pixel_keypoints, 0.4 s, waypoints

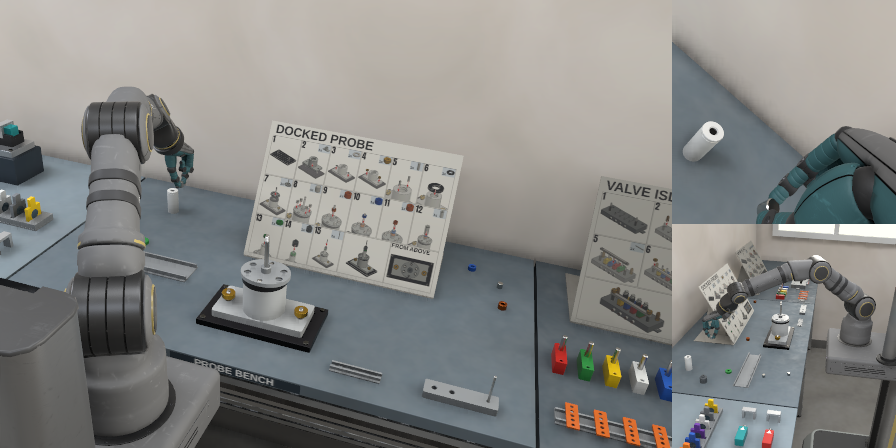R -342 -94 1377, -9 87 49, 41 -42 81, 1, tips 13 30 104, 13 50 105, 5 38 52. Base. Camera 1592, 9 -87 -48

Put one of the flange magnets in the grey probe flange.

R399362416398447420400442418t500507498i501493498m500500500 B500500500
